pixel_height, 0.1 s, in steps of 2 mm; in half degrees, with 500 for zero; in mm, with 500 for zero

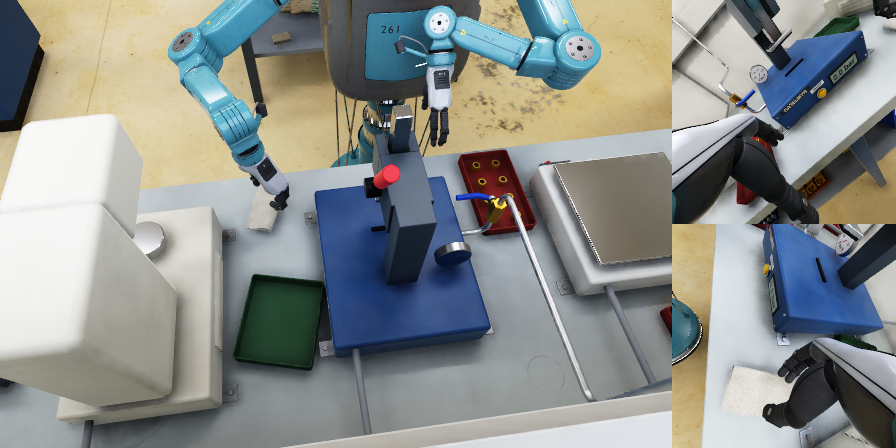R -175 834 581, -29 93 23, 72 37 -58, 44, tips 15 17 124, 21 76 125, 4 77 125. L 212 802 752, 0 100 0, -13 0 99, 96, tips 15 12 123, 21 -106 124, 4 -106 125. Camera 1776, -2 86 51, 100 2 0

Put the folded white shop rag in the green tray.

R263189472496518495501t500500500i500500500m500500500 L430122487
